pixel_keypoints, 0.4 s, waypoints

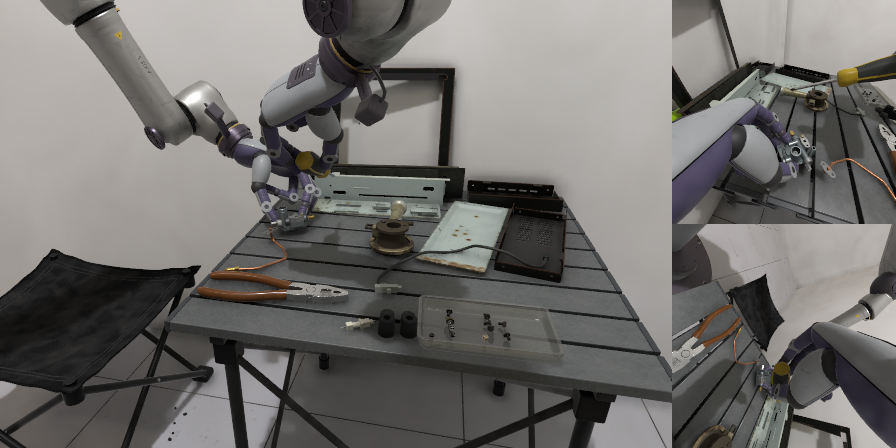R -35 -81 590, 13 53 84, -98 -7 19, 20, tips 15 32 137, 24 69 138, 6 69 137, -11 28 71. L -80 -16 770, 20 95 -23, -95 13 -28, 31, tips 17 -29 136, 24 -73 137, 5 -78 137, -11 -28 70. Camera 320, -1 -91 -40

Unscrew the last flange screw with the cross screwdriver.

R455283512481400506463396503t501526491i499487496m500488495r500500500 L440391500441492503461488497t497480494i501504499m499516494r500500500
